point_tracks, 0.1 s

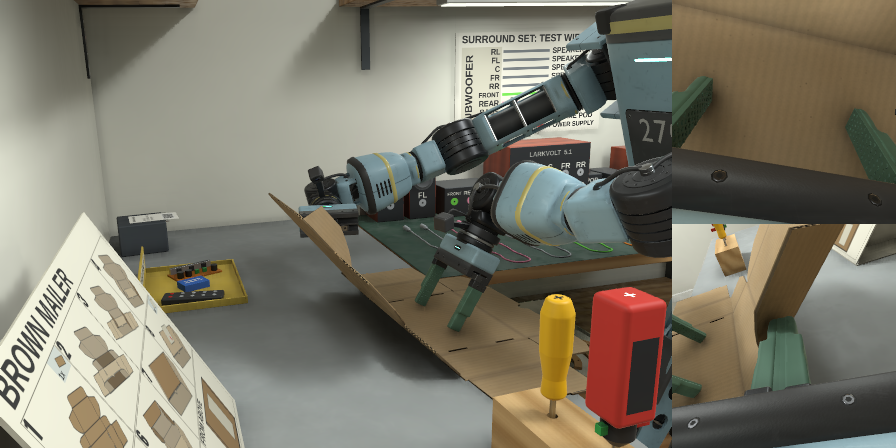R -5 32 1102, 10 40 -91, -100 5 -8, 0. L 171 143 1038, -46 89 5, -31 -22 92, 110. Base. Camera 1230, -3 -97 -24
0: (326.4, 214.7, 1.212)
1: (337.7, 240.5, 1.103)
2: (326.4, 241.1, 1.102)
10: (471.5, 245.0, 1.032)
11: (420.5, 296.0, 1.098)
12: (456.8, 323.0, 0.978)
base: (0.000, 0.000, 0.000)

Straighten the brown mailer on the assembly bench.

0: (325.5, 216.1, 1.212)
1: (336.3, 242.2, 1.103)
2: (324.9, 242.8, 1.101)
10: (471.5, 248.3, 1.032)
11: (420.9, 299.2, 1.099)
12: (457.2, 326.7, 0.979)
